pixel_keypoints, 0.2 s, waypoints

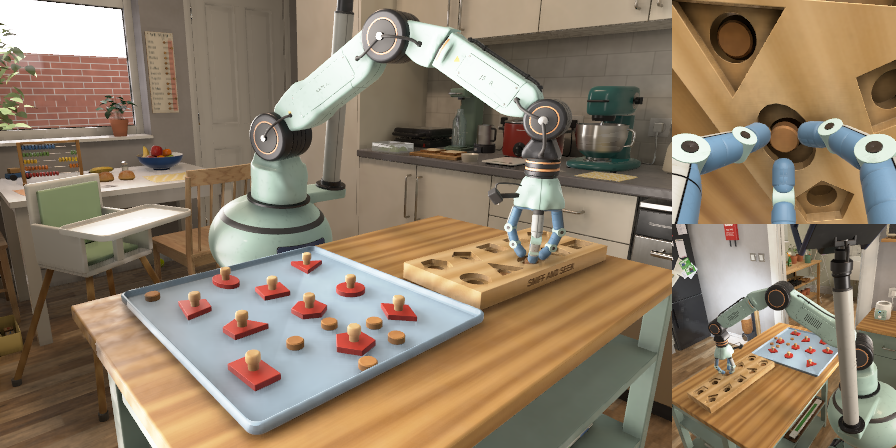R 379 55 918, 0 97 26, 34 -25 91, 25, tips 0 -20 146, 19 10 146, -18 10 146. Base. Camera 1224, 0 -97 -26

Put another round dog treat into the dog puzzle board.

R701450500695548497694535503t500497500i501501500m498501500
